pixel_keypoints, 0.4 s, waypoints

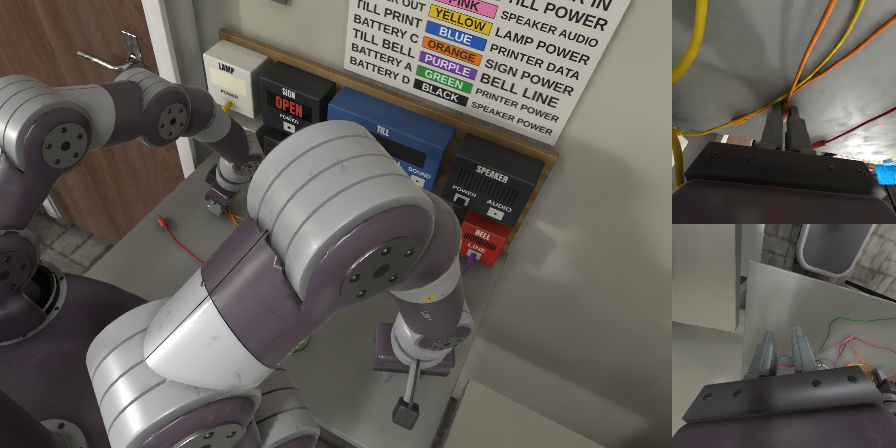R 91 210 724, -6 52 85, -100 -9 -2, 24. L -263 -40 1139, -40 44 81, -42 70 -58, 11. Base. Camera 896, 6 -63 -78

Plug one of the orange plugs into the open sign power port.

R579677500 L393419480378466485384457479 B500500500
